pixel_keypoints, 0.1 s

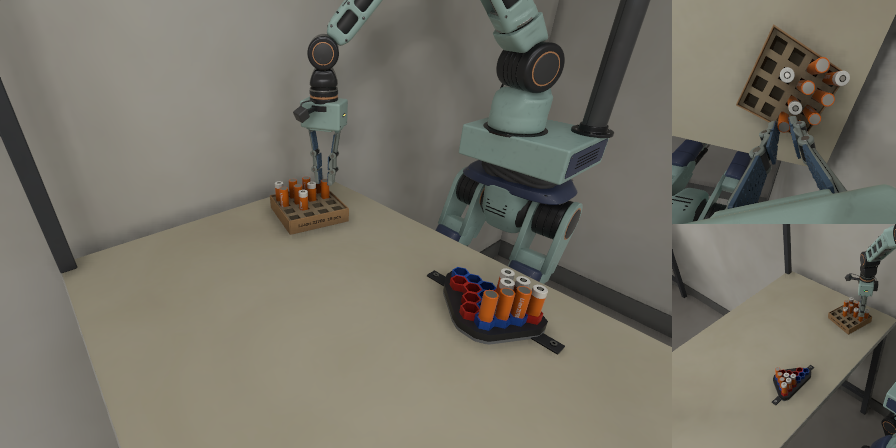R -27 -120 962, 0 87 50, -94 -17 29, 20. Base. Camera 462, 0 -87 -50

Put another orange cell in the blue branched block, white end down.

R487352498493426500483423497
